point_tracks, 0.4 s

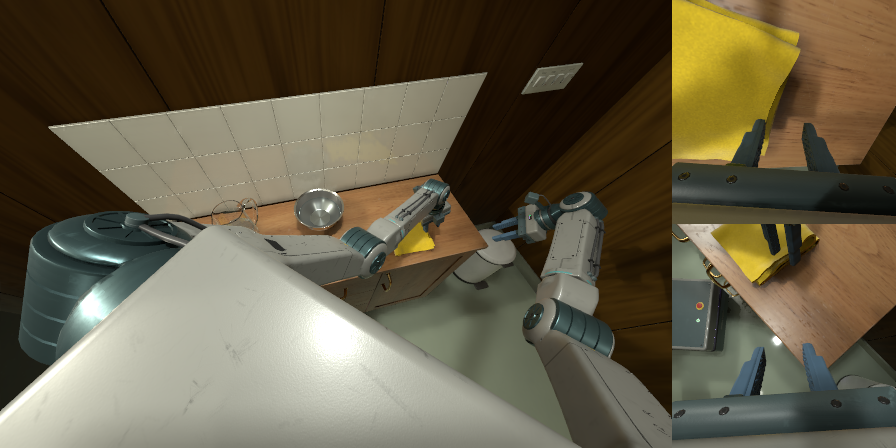R 544 29 753, -44 32 84, 40 -76 51, 40. L 375 9 881, 28 54 79, 90 -45 -2, 40. Camera 1594, 0 -56 -83
0: (539.8, 219.4, 0.652)
1: (496.5, 238.6, 0.738)
2: (497.1, 224.7, 0.768)
10: (432.3, 207.2, 0.785)
11: (437.3, 221.9, 0.880)
12: (423.6, 228.7, 0.881)

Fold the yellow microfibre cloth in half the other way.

10: (434.0, 203.9, 0.769)
11: (439.0, 219.2, 0.864)
12: (425.0, 226.2, 0.865)
